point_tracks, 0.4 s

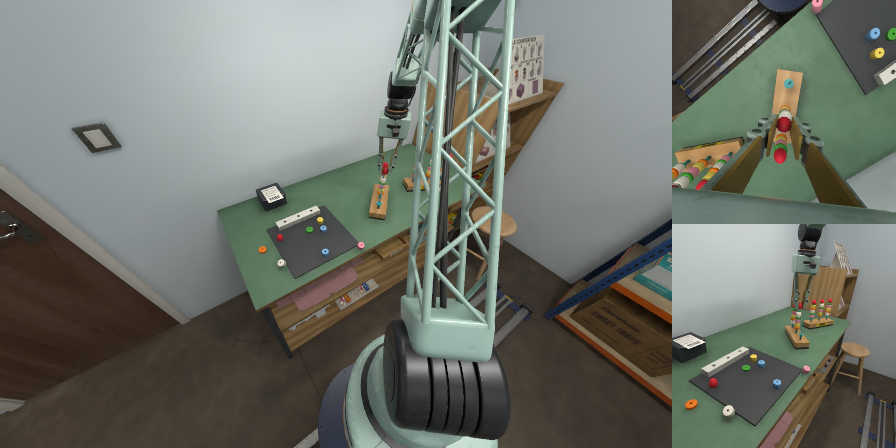R 230 -257 1038, 0 69 72, -98 -16 15, 26. Camera 785, 0 -69 -72
0: (389.2, 142.9, 0.951)
1: (389.8, 168.2, 1.034)
2: (379.7, 167.0, 1.041)

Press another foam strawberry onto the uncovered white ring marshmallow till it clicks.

0: (388.1, 144.4, 0.956)
1: (387.7, 169.3, 1.040)
2: (379.8, 168.4, 1.045)
